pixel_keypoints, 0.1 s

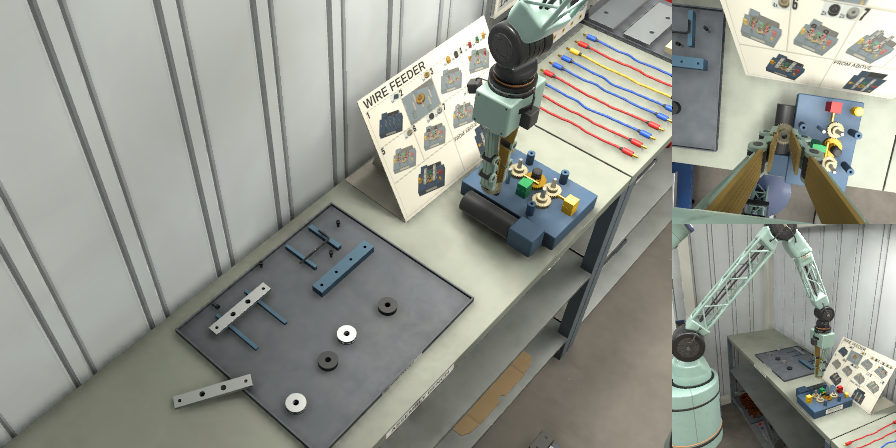R 331 -103 1630, 1 66 75, 69 -55 47, 22. Base. Camera 2099, -3 -65 -76

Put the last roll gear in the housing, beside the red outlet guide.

R676336514665404518671397511 B500500500
